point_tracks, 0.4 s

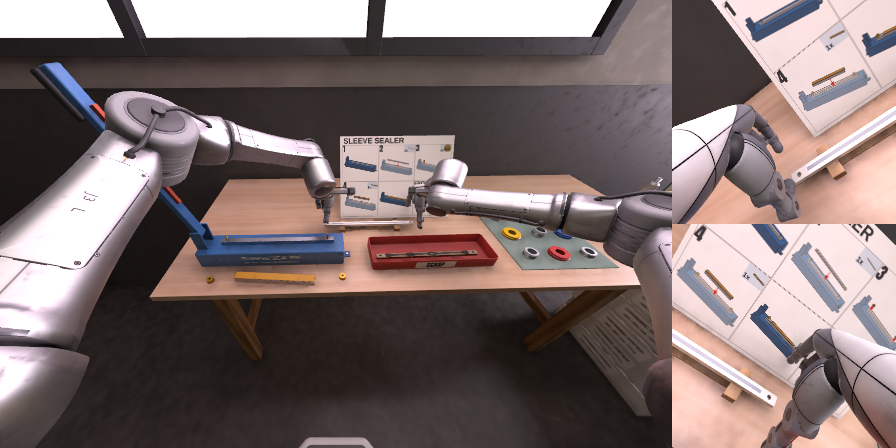R 272 -36 795, 0 76 65, -3 -65 76, 73, tips 9 -10 133, 16 112 134, 7 47 80, -11 43 71. L -30 -31 790, 0 76 65, 3 65 -76, 24, tips 15 -23 122, 17 -79 123, 7 -47 80, -11 -44 71. Base. Head 0 40. Camera 548, 0 -76 -65
0: (420.1, 183.3, 0.717)
1: (415.7, 221.4, 0.759)
2: (408.1, 205.3, 0.831)
3: (0.009, -0.010, 0.133)
4: (0.016, 0.112, 0.134)
5: (0.007, 0.047, 0.080)
6: (-0.011, 0.043, 0.071)
10: (325.5, 184.4, 0.712)
11: (326.4, 218.0, 0.773)
12: (326.4, 210.3, 0.806)
13: (0.015, -0.023, 0.122)
14: (0.017, -0.079, 0.123)
15: (0.007, -0.047, 0.080)
16: (-0.011, -0.044, 0.071)
base: (0.000, 0.000, 0.000)
head: (-0.001, 0.698)

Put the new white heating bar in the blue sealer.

0: (419.2, 186.5, 0.727)
1: (414.0, 221.9, 0.777)
2: (408.3, 209.6, 0.831)
3: (0.012, 0.006, 0.134)
4: (0.016, 0.095, 0.135)
5: (0.006, 0.047, 0.081)
6: (-0.011, 0.044, 0.071)
10: (325.2, 188.1, 0.720)
11: (326.1, 220.3, 0.784)
12: (326.1, 214.0, 0.812)
13: (0.016, -0.030, 0.121)
14: (0.018, -0.072, 0.122)
